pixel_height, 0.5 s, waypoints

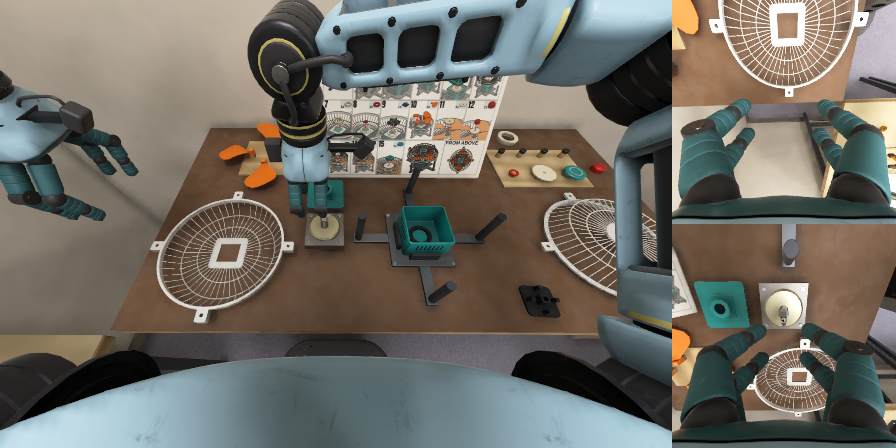R -41 313 252, 0 100 0, 0 0 -100, 36, tips 18 -26 131, 19 26 131, -19 26 131, -19 -26 131. L -347 250 222, 0 100 0, -5 0 -100, 69, tips 18 42 131, 19 -42 131, -19 -43 131, -19 42 131. Base. Head 0 57. Camera 445, 0 84 54, 100 0 0

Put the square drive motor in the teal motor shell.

R313216075500500500500t500500500i500500500m500500500r500499500 L099187195500500500501t500500500i500500500m500500500r500500500 B500500500
